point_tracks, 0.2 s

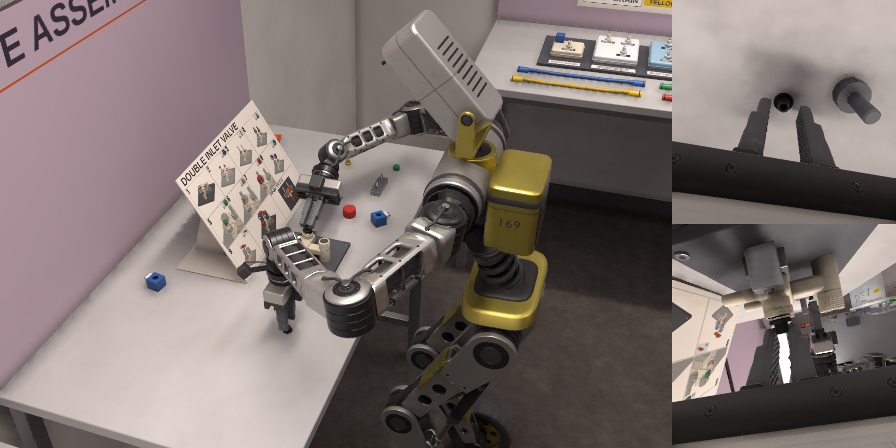R -70 -4 1907, -29 85 -43, 94 18 -29, 12. L -108 210 1700, 3 81 59, 34 -56 76, 28. Base. Camera 1190, -2 -81 -58
0: (321.4, 180.9, 1.958)
1: (300.7, 220.3, 1.911)
2: (312.7, 222.6, 1.902)
10: (282.4, 276.6, 1.629)
11: (290.1, 311.7, 1.718)
12: (281.6, 325.8, 1.682)
base: (0.000, 0.000, 0.000)

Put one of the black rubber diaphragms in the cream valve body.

0: (321.7, 181.4, 1.959)
1: (303.2, 221.2, 1.911)
2: (310.7, 222.6, 1.905)
10: (282.7, 280.4, 1.635)
11: (290.4, 315.2, 1.724)
12: (282.0, 329.4, 1.687)
